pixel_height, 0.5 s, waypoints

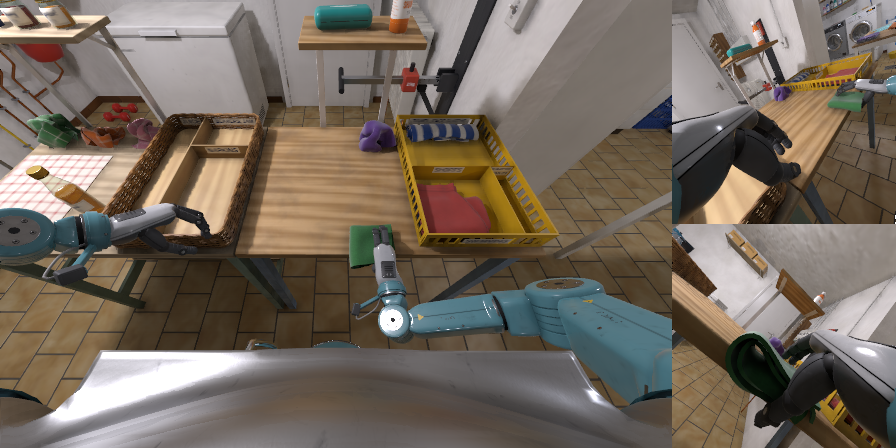R 116 579 291, 0 69 72, 0 -72 69, 87, tips 15 -4 125, 21 97 125, 4 99 126. L -294 421 226, 40 92 -2, -50 20 -84, 25, tips 15 -27 124, 21 -67 126, 4 -67 126. Base. Head 0 57. Camera 582, 0 84 54, 100 0 0

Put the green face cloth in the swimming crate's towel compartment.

R377244028505500500488t500505500i500492500m500492500 L197240162500500500499t500499500i500500500m500501500 B501500500
